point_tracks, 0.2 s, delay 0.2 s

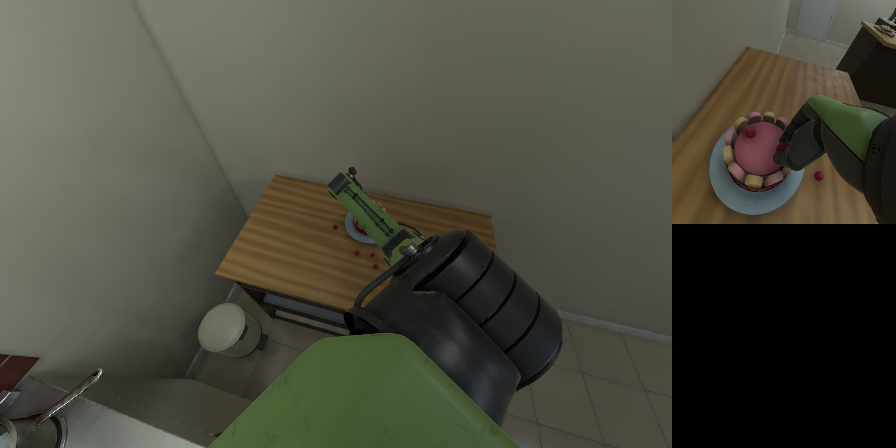R 122 -33 867, 3 27 96, 89 42 -15, 6, tips 15 31 124, 16 60 125, 7 43 71, -10 41 63. Base. Camera 1689, 0 -58 -82
0: (370.3, 203.7, 0.752)
1: (363.5, 213.1, 0.869)
2: (369.7, 215.9, 0.865)
3: (0.015, 0.031, 0.124)
4: (0.016, 0.060, 0.125)
5: (0.007, 0.043, 0.071)
6: (-0.010, 0.041, 0.063)
base: (0.000, 0.000, 0.000)

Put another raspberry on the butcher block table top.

0: (383.3, 224.5, 0.718)
1: (377.9, 231.6, 0.835)
2: (383.0, 233.6, 0.831)
3: (0.016, 0.035, 0.123)
4: (0.017, 0.056, 0.124)
5: (0.007, 0.043, 0.067)
6: (-0.010, 0.041, 0.059)
